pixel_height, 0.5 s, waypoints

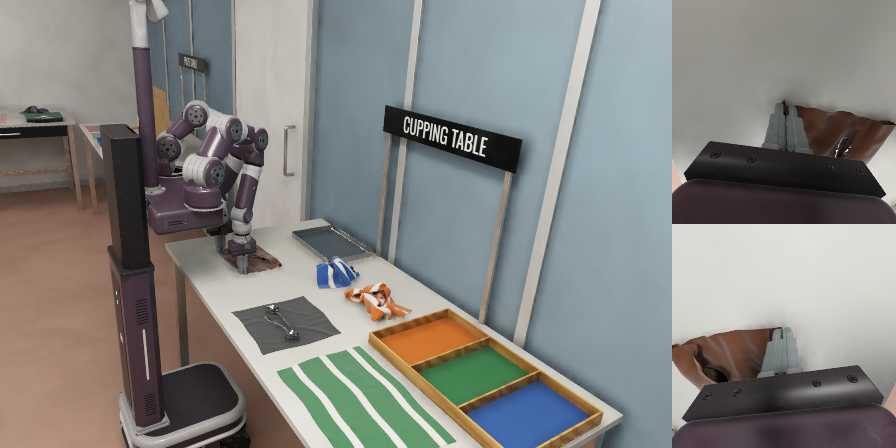R -303 872 1728, 0 100 0, -84 0 -54, 2. L -423 872 1907, 0 100 0, 83 0 55, 5. Base. Camera 885, 2 36 93, 100 -6 0

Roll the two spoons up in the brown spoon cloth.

R243266025501500500498 L221246023500499500502 B501500500
